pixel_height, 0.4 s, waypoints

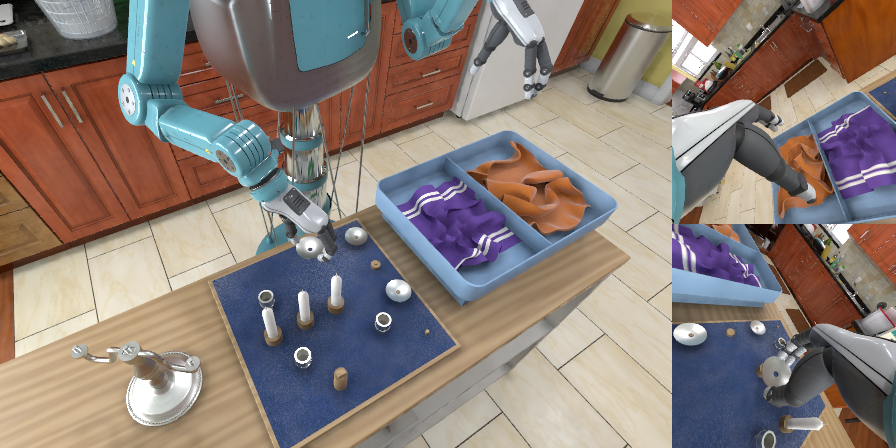R -41 555 427, 0 100 0, 87 0 -49, 47, tips 15 16 124, 24 79 126, 6 78 125. L 316 341 659, 0 100 0, -69 0 72, 96, tips 15 12 123, 21 -106 124, 4 -106 125. Base. Camera 713, 1 75 66, 100 -2 0

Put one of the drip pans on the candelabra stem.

R221264217500549500485t500505499i500497500m500498499 L501078372500500500500
